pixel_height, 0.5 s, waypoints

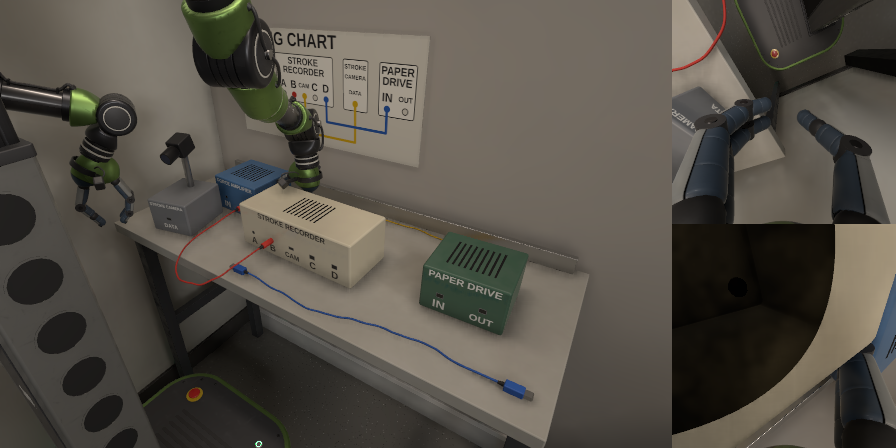R -136 525 988, -42 84 34, -65 -54 53, 30, tips 0 -23 145, 12 23 147, -12 24 147. L -516 452 794, -1 100 0, -89 0 -45, 28, tips 0 23 146, 12 -22 146, -12 -22 147. Base. Camera 561, -1 52 86, 100 2 0

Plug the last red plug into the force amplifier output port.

R292195059500500499506t500500500i500508501m500505501 L111217108500500500499t500500499i500500500m500500500 B500500500
